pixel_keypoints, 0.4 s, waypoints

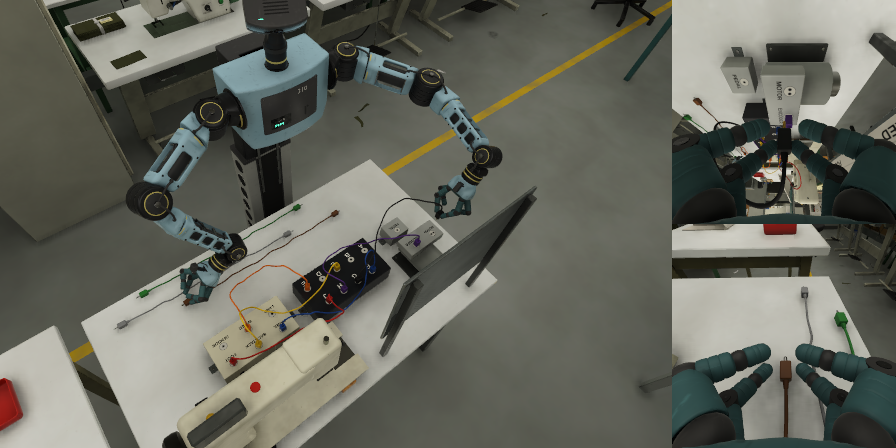R -473 226 1323, -71 70 9, -61 -68 41, 20, tips 19 -19 109, 19 18 108, -19 21 131, -19 -21 131. L 346 -40 1351, -45 72 53, 60 68 -41, 24, tips 19 20 109, 19 -20 109, -19 -13 129, -19 14 129. Base. Camera 1306, 6 -55 -83

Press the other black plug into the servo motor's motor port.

R376566500354614499346597501i500500501m500500500r500499499 L622459532604505532598494528i500500500m500515493r500484493 B500500500
